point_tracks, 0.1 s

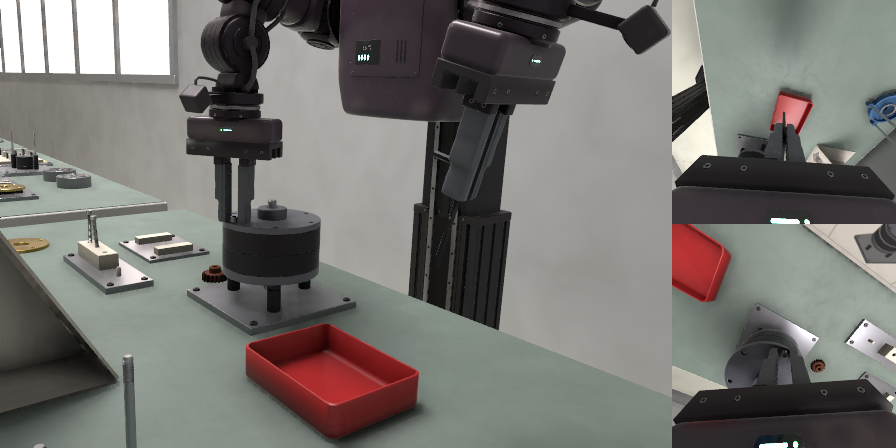R -130 -15 764, -4 97 22, -96 -10 25, 16. L 104 -34 487, -23 90 38, -66 14 -74, 5. Base. Camera 293, 4 -97 -22
0: (234.0, 117.0, 0.737)
1: (246.6, 212.9, 0.759)
2: (220.9, 210.3, 0.768)
10: (511.8, 33.1, 0.442)
11: (453.8, 183.2, 0.478)
12: (468.8, 180.5, 0.496)
base: (0.000, 0.000, 0.000)

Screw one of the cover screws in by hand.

0: (233.6, 116.8, 0.737)
1: (247.4, 211.9, 0.764)
2: (219.2, 211.0, 0.762)
10: (512.0, 32.9, 0.442)
11: (455.5, 182.8, 0.480)
12: (467.7, 180.6, 0.494)
